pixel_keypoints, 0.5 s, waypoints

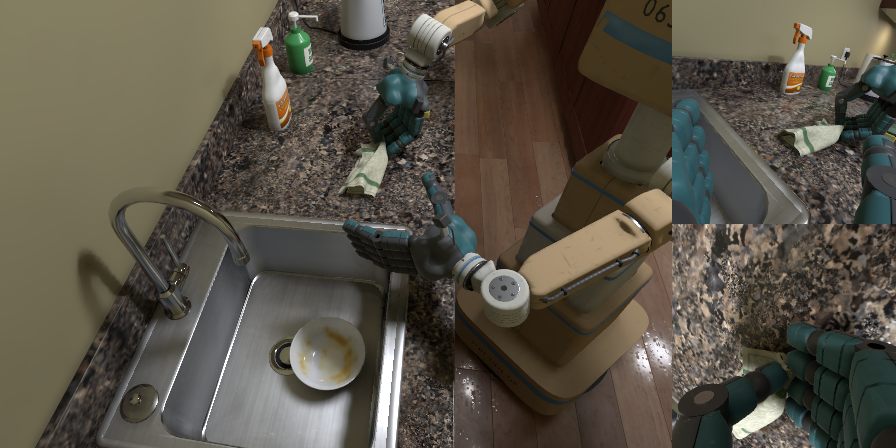R 117 -226 1136, -32 68 67, 89 -3 46, 0, tips 0 -10 176, 43 13 182, 14 13 182, -14 13 182, -43 13 182. L 117 -23 865, -56 -53 64, 76 -63 15, 156, tips 0 97 180, 43 -93 183, 14 -93 183, -14 -93 183, -43 -93 183. Camera 1650, -8 -64 -77

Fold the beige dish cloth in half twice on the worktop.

R571312502548370505555372503t500510496i500495498m500495498r500495498l500495498 L602532500
